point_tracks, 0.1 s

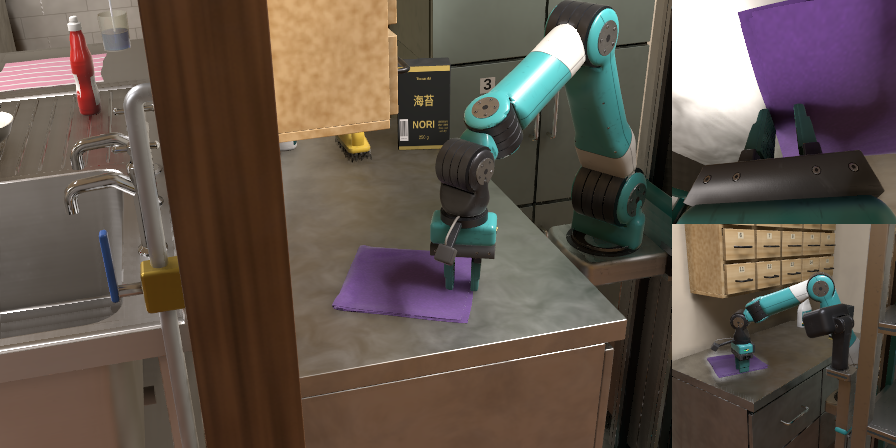R 195 83 1294, 5 89 45, -98 -5 20, 26. Camera 690, -5 -89 -46
0: (463.1, 206.7, 1.239)
1: (476.9, 277.8, 1.289)
2: (446.6, 275.9, 1.298)

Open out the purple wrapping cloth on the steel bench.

0: (462.8, 209.3, 1.241)
1: (476.6, 280.2, 1.290)
2: (446.3, 278.3, 1.300)
